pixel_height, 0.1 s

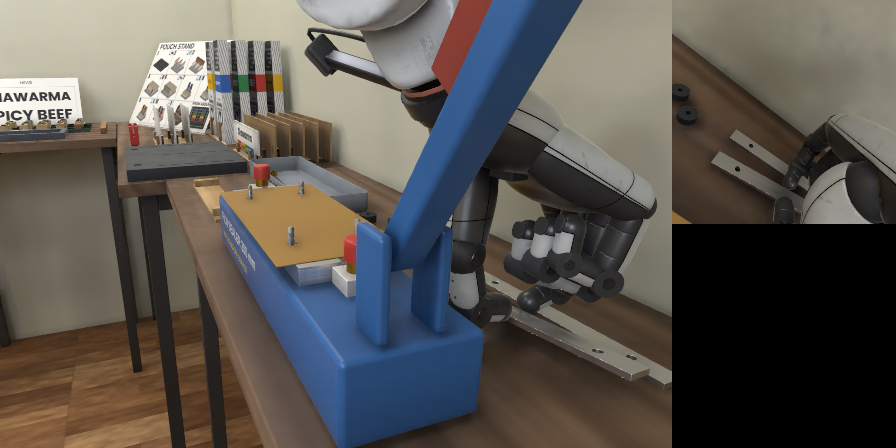R 137 199 357, 0 100 0, 92 0 40, 0, tips 24 57 154, 25 90 156, 9 64 89, -14 60 80, -31 59 72. Base. Camera 205, 0 31 95, 100 0 0

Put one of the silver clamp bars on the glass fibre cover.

R509319010500500500501t501504498i501496499m500500500r499500500l501500500 B500500500
